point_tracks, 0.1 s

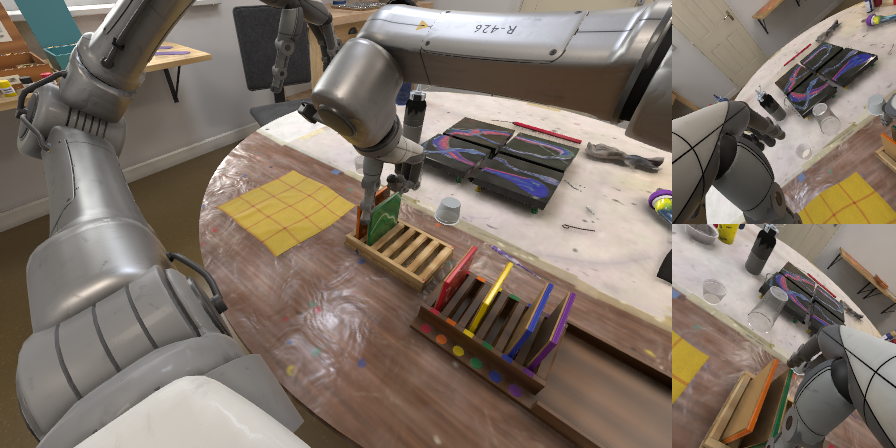R 86 -42 530, 0 76 65, 71 -46 53, 72, tips 9 -10 133, 17 110 135, 7 47 80, -11 43 71. L -45 -246 515, 0 76 65, -74 43 -51, 104, tips 9 10 133, 25 -112 135, 7 -113 135, -11 -113 131. Base. Head 48 40. Camera 412, 0 -76 -65
0: (393.1, 132.8, 0.451)
1: (367.1, 210.2, 0.505)
2: (400.4, 188.0, 0.554)
3: (0.009, -0.010, 0.133)
4: (0.017, 0.110, 0.135)
5: (0.007, 0.047, 0.080)
6: (-0.011, 0.043, 0.071)
10: (303.5, -12.9, 0.437)
11: (277.4, 84.4, 0.484)
12: (335.5, 70.4, 0.546)
13: (0.009, 0.010, 0.133)
14: (0.025, -0.112, 0.135)
15: (0.007, -0.113, 0.135)
16: (-0.011, -0.113, 0.131)
base: (0.000, 0.000, 0.000)
head: (0.839, 0.706)

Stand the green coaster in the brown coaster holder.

0: (392.7, 135.9, 0.455)
1: (366.9, 212.4, 0.509)
2: (400.0, 190.2, 0.558)
3: (0.009, -0.009, 0.134)
4: (0.017, 0.112, 0.134)
10: (303.5, -13.0, 0.437)
11: (277.4, 84.3, 0.483)
12: (335.5, 70.3, 0.546)
